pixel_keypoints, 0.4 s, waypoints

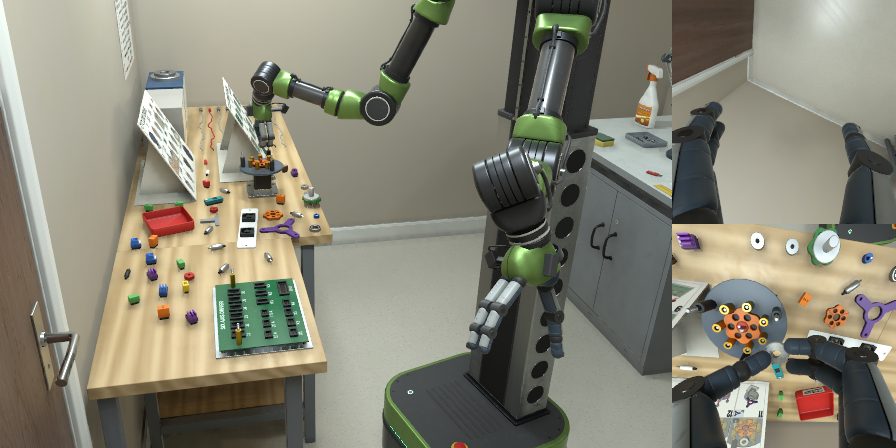R -226 -242 2058, 1 92 39, 39 36 -85, 13, tips 0 -21 129, 12 8 130, -12 8 130. L 259 170 929, -16 99 -3, 87 15 47, 126, tips 0 75 145, 12 -74 147, -12 -74 147. Base. Camera 1654, 1 -90 -43

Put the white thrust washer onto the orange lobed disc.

R423324521424378518427380524t500503499i500499499m500499499 L694553499 B500501500
